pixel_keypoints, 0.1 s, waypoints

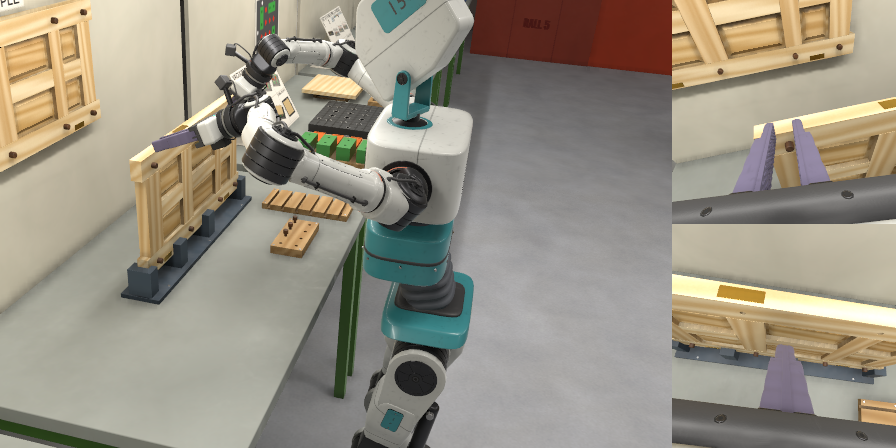R -301 -244 1788, -60 65 47, 24 -42 88, 0. L -385 -179 1558, -89 20 40, 30 -39 87, 23. Base. Camera 939, 6 -89 -45

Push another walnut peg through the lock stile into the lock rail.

R413314510389371510392367510 L361342491325369493317374500 B501500500
